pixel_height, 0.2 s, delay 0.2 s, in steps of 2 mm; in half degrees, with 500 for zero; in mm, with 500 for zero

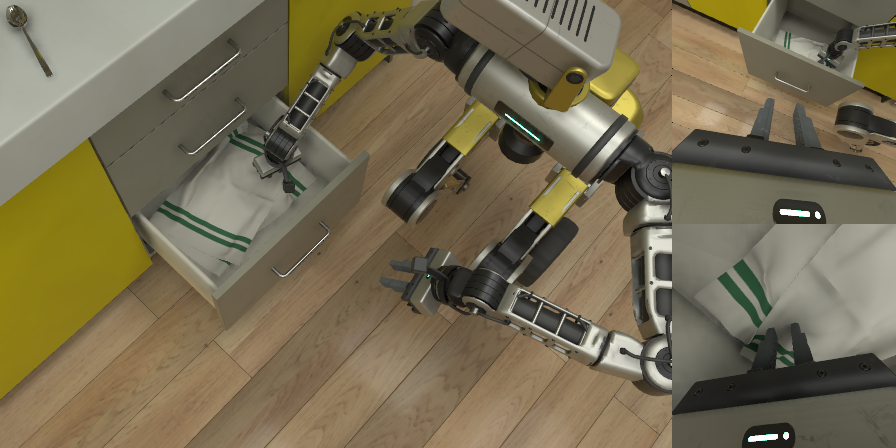R -56 1586 822, -11 98 17, -85 0 -53, 21. L 182 1205 417, -61 70 37, 52 0 86, 28. Camera 1765, 6 92 39, 100 -6 0

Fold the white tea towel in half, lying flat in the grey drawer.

R273171085500500500500
